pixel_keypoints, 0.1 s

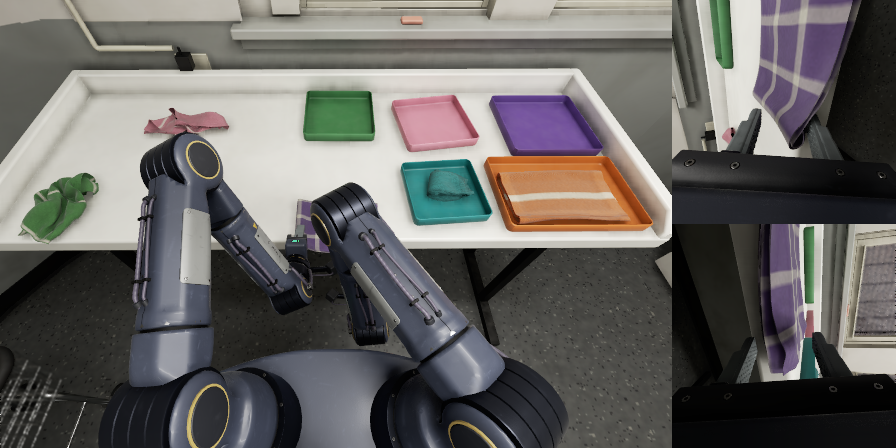R 76 71 856, 0 -72 69, 0 -69 -72, 62. L -93 38 844, 0 -47 88, 0 88 47, 50. Base. Head 0 56. Camera 749, 0 -56 -83

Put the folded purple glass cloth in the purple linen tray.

R524592499520547496522522503 L460559500 B500500500 E500500
